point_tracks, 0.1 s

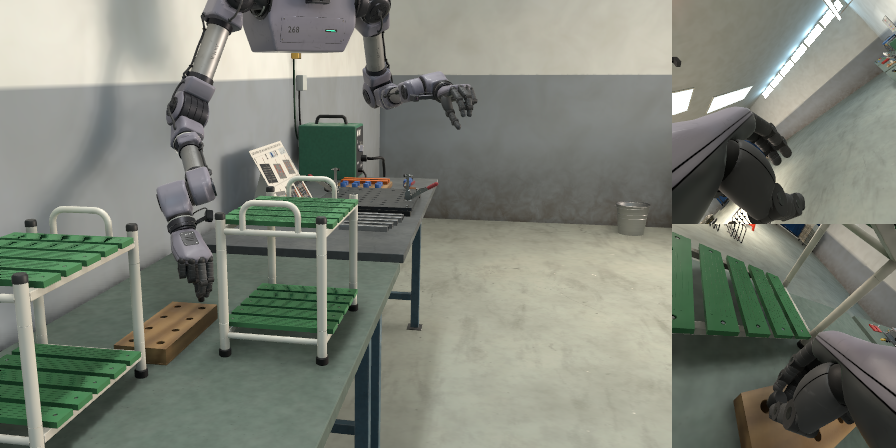R -304 149 1574, 0 98 21, 55 18 -82, 11, tips 14 33 124, 22 60 126, 5 58 125, -12 42 56, -28 39 51. L 342 -287 1905, 24 88 -41, -19 46 87, 43, tips 15 -18 124, 23 -76 126, 5 -75 126, -11 -40 66, -27 -38 60. Base. Camera 556, 0 -98 -21
0: (198.0, 237.2, 1.548)
1: (197.5, 287.2, 1.587)
2: (202.9, 290.8, 1.561)
3: (0.014, 0.033, 0.124)
4: (0.022, 0.060, 0.126)
5: (0.005, 0.058, 0.125)
6: (-0.012, 0.042, 0.056)
7: (-0.028, 0.039, 0.051)
10: (446.9, 82.5, 1.954)
11: (456.5, 124.3, 1.932)
12: (464.6, 110.7, 1.877)
13: (0.015, -0.018, 0.124)
14: (0.023, -0.076, 0.126)
15: (0.005, -0.075, 0.126)
16: (-0.011, -0.040, 0.066)
17: (-0.027, -0.038, 0.060)
base: (0.000, 0.000, 0.000)

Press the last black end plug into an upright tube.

0: (197.9, 234.9, 1.549)
1: (199.2, 285.4, 1.584)
2: (202.8, 287.7, 1.567)
3: (0.021, 0.072, 0.103)
4: (0.020, 0.037, 0.116)
5: (0.005, 0.038, 0.114)
6: (-0.012, 0.042, 0.057)
7: (-0.027, 0.039, 0.052)
16: (-0.012, -0.040, 0.065)
17: (-0.027, -0.038, 0.059)
